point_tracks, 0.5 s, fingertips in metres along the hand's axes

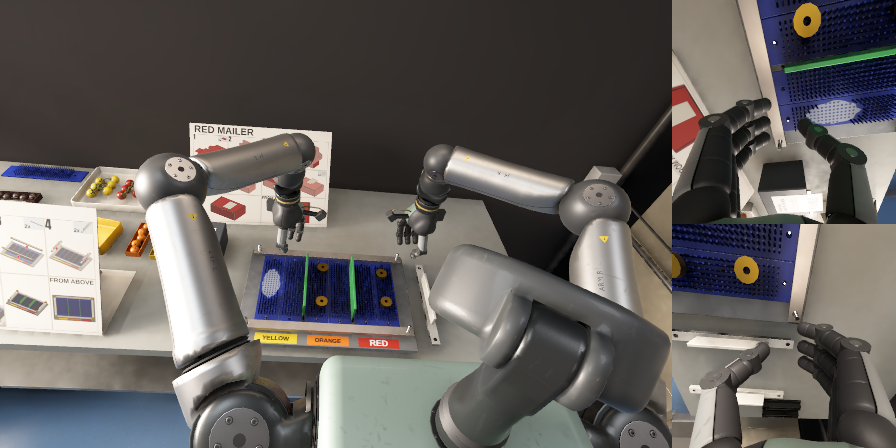R 207 61 1014, -11 70 70, -19 -71 68, 31, tips 0 -26 145, 23 24 146, 0 23 146, -23 23 146. L -130 45 989, -10 71 70, -23 67 -71, 31, tips 0 25 145, 23 -23 147, 0 -23 147, -23 -23 146. Base. Camera 806, 11 -72 -68
0: (422.2, 213.9, 0.929)
1: (413.3, 252.4, 0.996)
2: (407.2, 238.4, 1.031)
3 thumb: (0.000, -0.026, 0.145)
4 index: (0.023, 0.024, 0.146)
5 middle: (0.000, 0.023, 0.146)
6 ring: (-0.023, 0.023, 0.146)
10: (286.9, 206.9, 0.905)
11: (283.4, 246.7, 0.971)
12: (289.6, 233.4, 1.007)
13 thumb: (0.000, 0.025, 0.145)
14 index: (0.023, -0.023, 0.147)
15 middle: (0.000, -0.023, 0.147)
16 ring: (-0.023, -0.023, 0.146)
base: (0.000, 0.000, 0.000)

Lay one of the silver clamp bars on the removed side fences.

0: (406.7, 214.4, 0.955)
1: (397.7, 251.9, 1.022)
2: (395.4, 238.2, 1.058)
3 thumb: (0.000, -0.026, 0.144)
4 index: (0.023, 0.023, 0.147)
6 ring: (-0.023, 0.023, 0.147)
10: (259.0, 203.0, 0.927)
11: (259.3, 242.5, 0.992)
12: (261.8, 228.9, 1.029)
15 middle: (0.000, -0.024, 0.147)
16 ring: (-0.023, -0.024, 0.147)
